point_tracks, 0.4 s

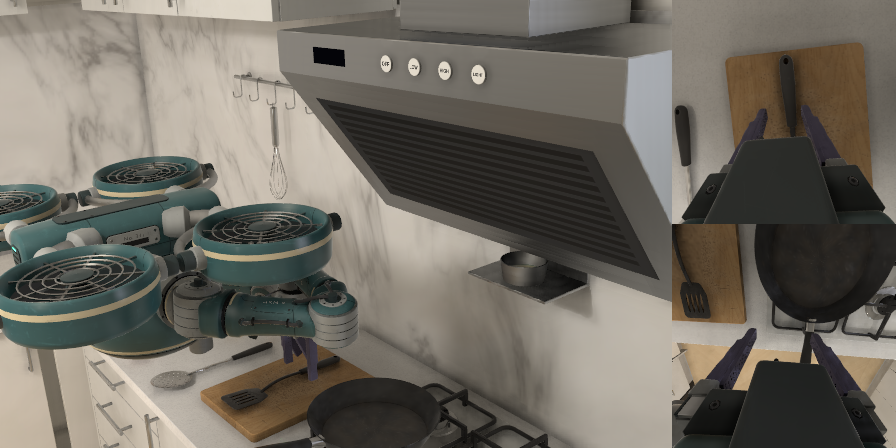R -72 286 1580, 5 94 32, 58 24 -78, 80. L -79 326 1942, 37 77 52, 60 23 -77, 50. Camera 1000, -5 -94 -32
0: (295.1, 310.4, 1.541)
1: (286.1, 355.3, 1.619)
2: (313.0, 373.9, 1.541)
10: (283.8, 320.3, 1.879)
11: (311.2, 359.5, 1.915)
12: (295.3, 349.4, 1.968)

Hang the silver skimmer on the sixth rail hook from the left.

0: (295.1, 310.3, 1.541)
1: (286.1, 355.2, 1.619)
2: (312.9, 373.8, 1.541)
10: (266.9, 306.1, 1.895)
11: (294.5, 345.3, 1.930)
12: (279.4, 335.6, 1.984)
